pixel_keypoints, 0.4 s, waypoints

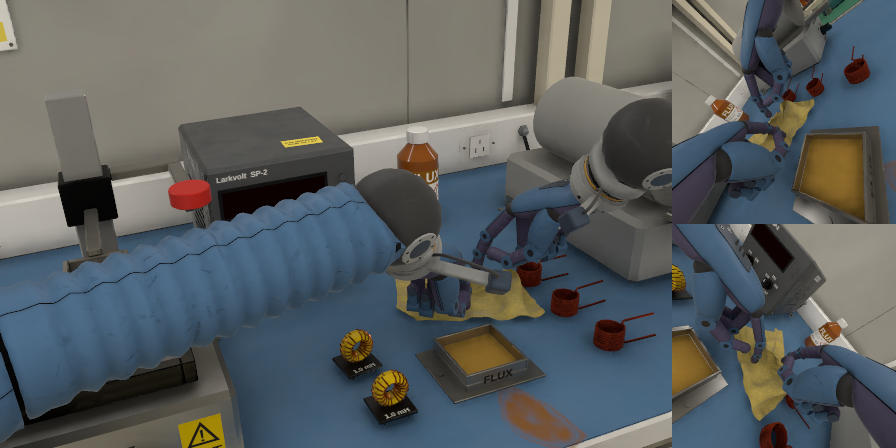R 236 74 814, 1 88 48, -56 -39 73, 0, tips 35 90 107, 29 118 142, 6 31 68, -9 29 61. L 117 132 777, 8 87 49, -37 48 -80, 0, tips 34 -90 106, 30 -121 140, 6 -31 68, -9 -28 61. Camera 463, -5 -90 -43

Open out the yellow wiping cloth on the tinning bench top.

R708481505701617505689606505t500500500i500501499m500500500r500499501 L599541503598682501602666502t500500500i499505502m500500500r500500500
